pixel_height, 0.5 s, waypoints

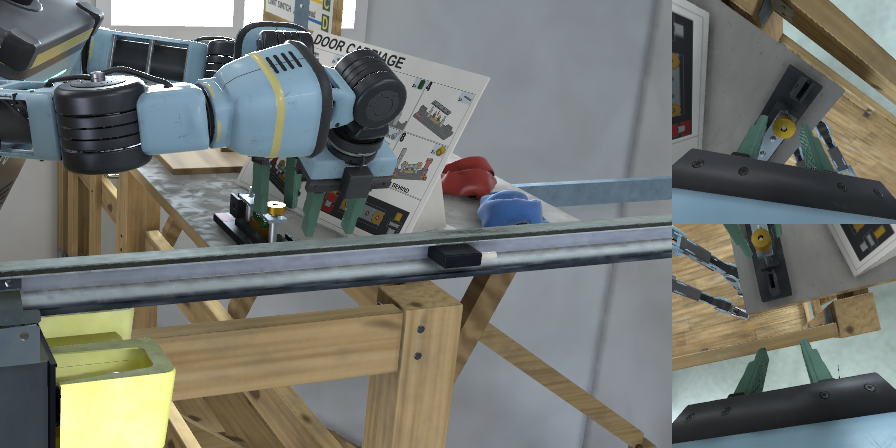R 26 447 1358, -15 93 34, 91 0 41, 45. L -48 474 1521, 0 100 0, -73 0 -68, 45. Base. Camera 555, 2 31 95, 100 -8 0

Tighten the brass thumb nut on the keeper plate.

L275201082500437500500 B500500500
